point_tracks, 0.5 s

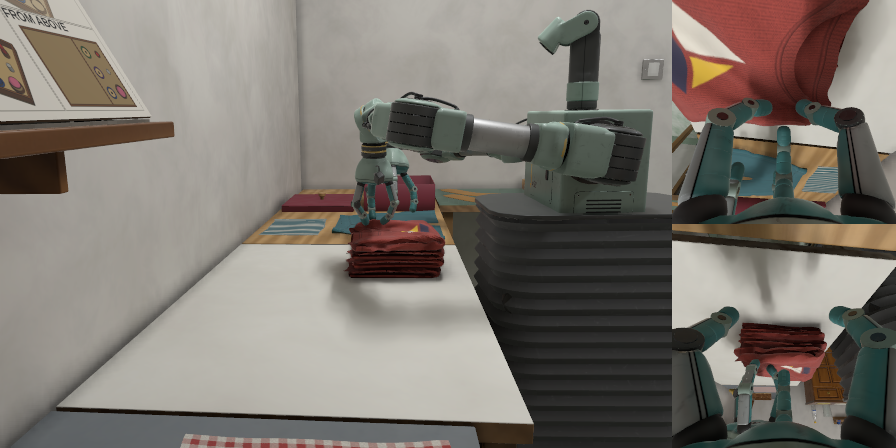R 149 -50 1511, 1 98 -18, 85 -10 -52, 110, tips 0 -63 147, 55 32 147, -54 31 146. L 92 -15 1390, 2 96 26, -83 16 -53, 32, tips 0 24 146, 21 -12 146, -21 -12 146. Base. Camera 368, -2 -98 -20
0: (390.4, 160.1, 1.532)
1: (369.9, 206.9, 1.544)
2: (414.3, 200.9, 1.477)
3: (0.000, -0.063, 0.147)
4: (0.055, 0.032, 0.147)
5: (-0.054, 0.031, 0.146)
10: (373.0, 167.9, 1.358)
11: (364.3, 218.6, 1.376)
12: (381.5, 215.3, 1.404)
13: (0.000, 0.024, 0.146)
14: (0.021, -0.012, 0.146)
15: (-0.021, -0.012, 0.146)
base: (0.000, 0.000, 0.000)

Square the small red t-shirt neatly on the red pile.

0: (390.5, 160.4, 1.533)
1: (367.7, 207.6, 1.548)
2: (417.3, 200.5, 1.473)
3: (0.000, -0.071, 0.147)
4: (0.061, 0.036, 0.147)
5: (-0.061, 0.035, 0.146)
10: (373.2, 160.6, 1.354)
11: (354.1, 213.5, 1.356)
12: (391.8, 206.5, 1.416)
13: (0.000, 0.058, 0.147)
14: (0.051, -0.029, 0.146)
15: (-0.051, -0.029, 0.146)
